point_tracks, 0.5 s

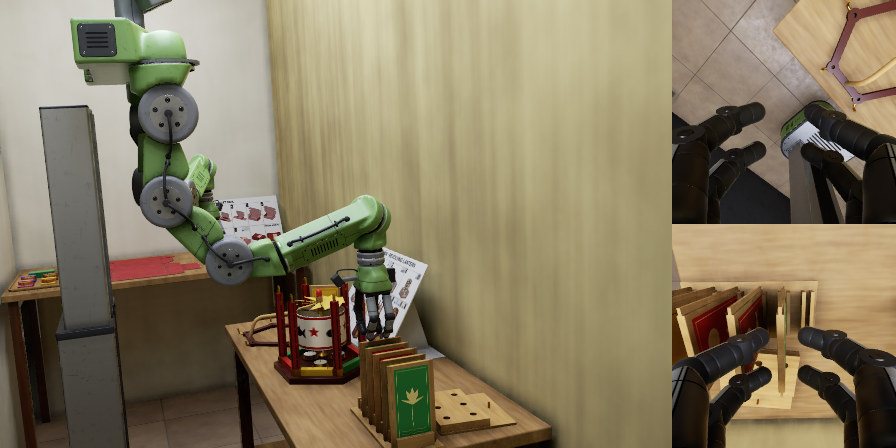R 84 233 1464, 6 99 14, -32 -12 94, 22, tips 18 -19 147, 18 19 146, -18 19 147, -18 -19 146. L -412 75 2152, 5 99 14, 89 2 -46, 30, tips 18 23 147, 18 -23 147, -18 -23 147, -18 23 147. Base. Camera 642, -6 -99 -14
0: (370.8, 276.1, 1.446)
1: (377.1, 332.4, 1.444)
2: (370.0, 327.3, 1.483)
3: (0.018, -0.019, 0.147)
4: (0.018, 0.019, 0.146)
5: (-0.018, 0.019, 0.147)
6: (-0.018, -0.019, 0.146)
10: (203.7, 209.4, 2.136)
11: (212.9, 246.8, 2.141)
12: (200.4, 246.3, 2.164)
13: (0.018, 0.023, 0.147)
14: (0.018, -0.023, 0.147)
15: (-0.018, -0.023, 0.147)
16: (-0.018, 0.023, 0.147)
base: (0.000, 0.000, 0.000)

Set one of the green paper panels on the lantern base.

0: (372.8, 287.5, 1.447)
1: (377.5, 342.7, 1.452)
2: (373.5, 339.6, 1.475)
3: (0.018, -0.008, 0.147)
4: (0.018, 0.011, 0.146)
5: (-0.018, 0.009, 0.147)
6: (-0.018, -0.011, 0.146)
10: (203.7, 209.4, 2.136)
11: (213.0, 246.8, 2.141)
12: (200.5, 246.3, 2.164)
14: (0.018, -0.023, 0.146)
15: (-0.018, -0.023, 0.146)
16: (-0.018, 0.023, 0.146)
